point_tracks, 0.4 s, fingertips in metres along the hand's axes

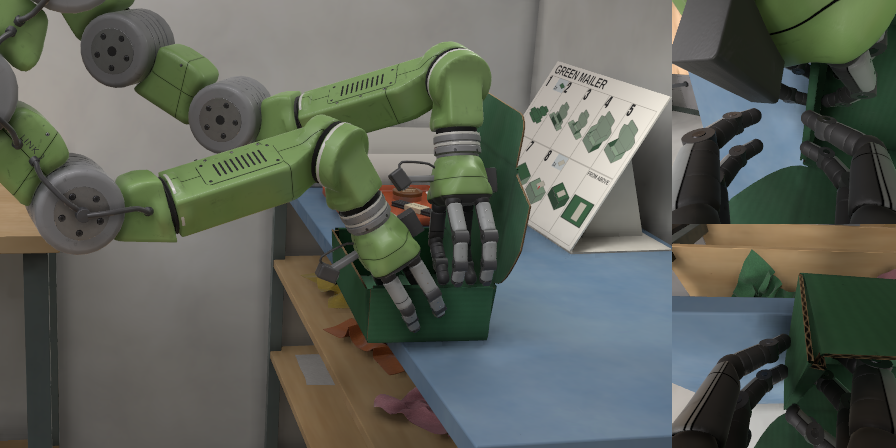R 112 117 1427, 47 80 37, -27 -28 92, 19, tips 18 0 145, 18 35 146, -18 24 146, -18 -2 145. L 160 64 1409, 4 100 -7, -20 7 98, 39, tips 19 24 144, 18 -31 147, -18 -31 147, -18 26 145. Base. Camera 531, 5 -96 -27
0: (380.3, 239.6, 1.382)
1: (428.4, 319.9, 1.409)
2: (418.1, 309.2, 1.445)
3 thumb: (0.018, 0.000, 0.145)
4 index: (0.018, 0.035, 0.146)
5 middle: (-0.018, 0.024, 0.146)
6 ring: (-0.018, -0.002, 0.145)
10: (457.7, 179.0, 1.417)
11: (455.0, 274.5, 1.438)
12: (469.8, 273.1, 1.380)
13 thumb: (0.019, 0.024, 0.144)
14 index: (0.018, -0.031, 0.147)
15 middle: (-0.018, -0.031, 0.147)
16 ring: (-0.018, 0.026, 0.145)
base: (0.000, 0.000, 0.000)

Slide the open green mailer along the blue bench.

0: (381.5, 240.3, 1.382)
1: (426.9, 317.9, 1.418)
2: (421.5, 312.4, 1.436)
3 thumb: (0.018, 0.017, 0.135)
4 index: (0.018, 0.008, 0.139)
5 middle: (-0.018, -0.001, 0.136)
6 ring: (-0.018, 0.024, 0.129)
10: (458.5, 173.7, 1.415)
11: (453.9, 269.8, 1.442)
12: (472.4, 267.5, 1.370)
13 thumb: (0.018, 0.040, 0.149)
15 middle: (-0.018, -0.030, 0.148)
16 ring: (-0.018, 0.037, 0.148)
